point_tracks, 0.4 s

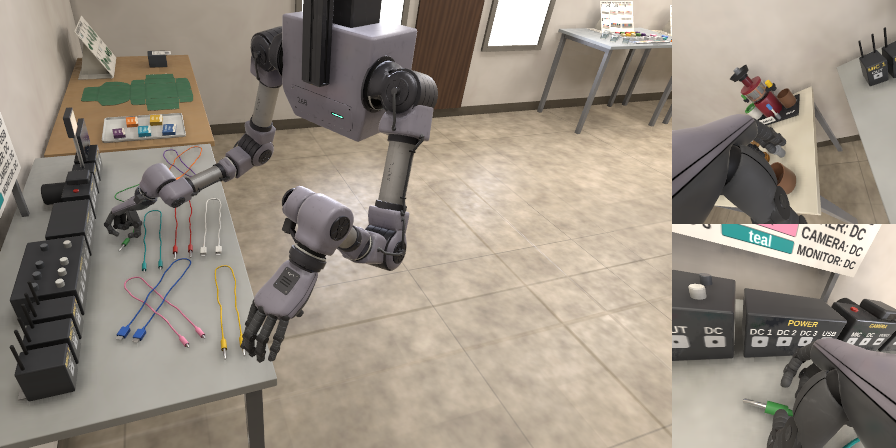R -641 41 1402, -12 96 26, -97 -17 19, 15, tips 16 26 108, 23 67 109, 5 44 75, -11 40 66, -27 37 59. L -109 187 832, -6 82 57, 67 -39 63, 96, tips 15 12 123, 26 -106 124, 5 -106 125, -16 -106 122, -40 -102 103. Base. Camera 897, 6 -82 -57
0: (123.4, 197.9, 1.371)
1: (128.5, 237.4, 1.399)
2: (118.4, 235.4, 1.405)
3: (0.016, 0.026, 0.108)
4: (0.023, 0.067, 0.109)
5: (0.005, 0.044, 0.075)
6: (-0.011, 0.040, 0.066)
7: (-0.027, 0.037, 0.059)
10: (273.3, 277.1, 0.763)
11: (297.5, 310.9, 0.868)
12: (248.7, 345.1, 0.795)
13: (0.015, 0.012, 0.123)
14: (0.026, -0.106, 0.124)
15: (0.005, -0.106, 0.125)
16: (-0.016, -0.106, 0.122)
17: (-0.040, -0.102, 0.103)
base: (0.000, 0.000, 0.000)

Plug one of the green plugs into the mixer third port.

0: (125.4, 202.3, 1.379)
1: (130.5, 241.5, 1.407)
2: (120.4, 239.4, 1.414)
4: (0.023, 0.068, 0.110)
5: (0.005, 0.043, 0.075)
6: (-0.011, 0.040, 0.067)
7: (-0.027, 0.037, 0.060)
10: (273.3, 277.1, 0.763)
11: (297.5, 310.8, 0.868)
12: (248.7, 345.1, 0.795)
14: (0.026, -0.105, 0.124)
